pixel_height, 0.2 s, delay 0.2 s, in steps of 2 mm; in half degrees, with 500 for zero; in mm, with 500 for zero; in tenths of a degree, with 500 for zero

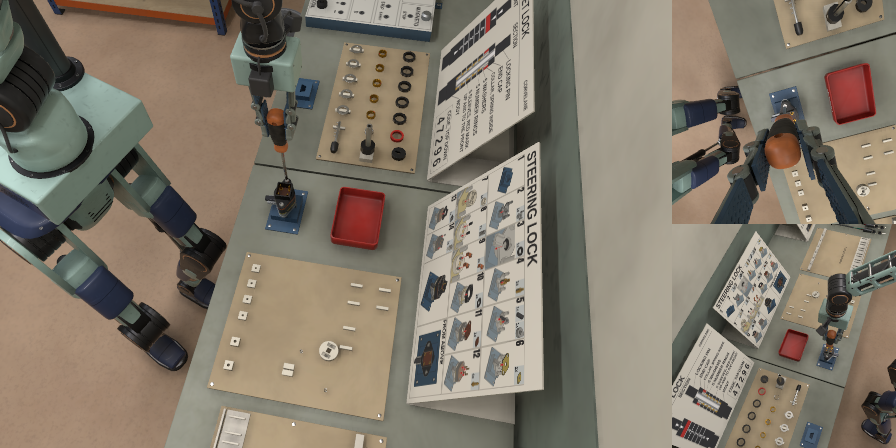R -105 719 602, 0 100 0, 98 0 -19, 31. Base. Camera 1768, 0 87 49, 100 0 0

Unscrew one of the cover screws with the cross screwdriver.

R277128521500500500491 B500500500
